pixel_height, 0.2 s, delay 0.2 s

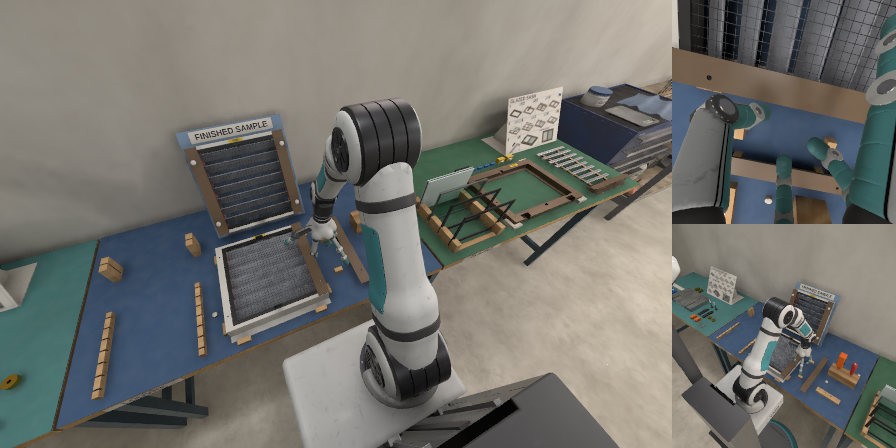R -59 748 518, -9 99 -9, 31 12 94, 54, tips 0 -35 146, 112 -36 129, 21 28 147, -21 28 147, -112 -37 129. Base. Camera 846, 0 77 64, 100 0 0

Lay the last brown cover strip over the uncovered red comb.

R323243107509447495501t500500500i500500499m500500499r500500500l500500500 B500500500
